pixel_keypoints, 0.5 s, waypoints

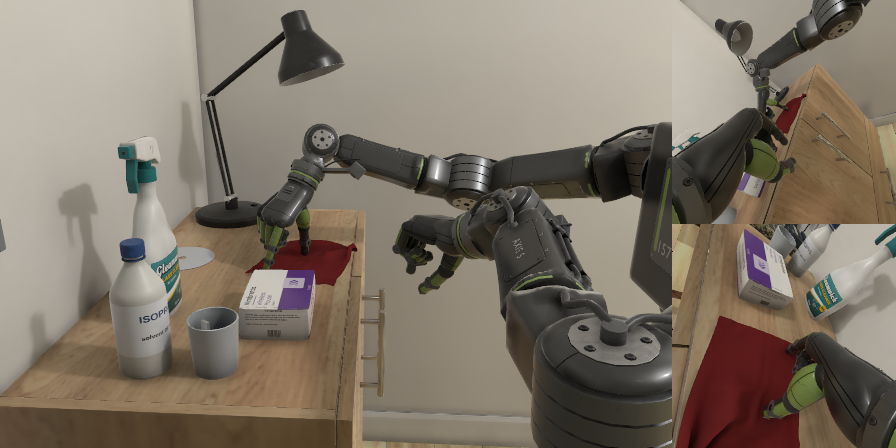R -92 62 1054, -6 93 36, -60 26 -76, 62, tips 15 -6 124, 15 99 126, 6 44 74, -10 40 66, -21 39 59. L 121 76 829, -32 75 58, 37 66 -66, 12, tips 15 -28 124, 15 -66 125, 6 -43 74, -10 -41 66, -21 -39 60. Camera 405, 0 -95 -32

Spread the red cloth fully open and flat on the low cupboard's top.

R452459501459545489441556513t501522502i501478502m500500494r500500494l501500496 L617482500587589498575562502t500500500i500500500m500500500r500500499l501500500
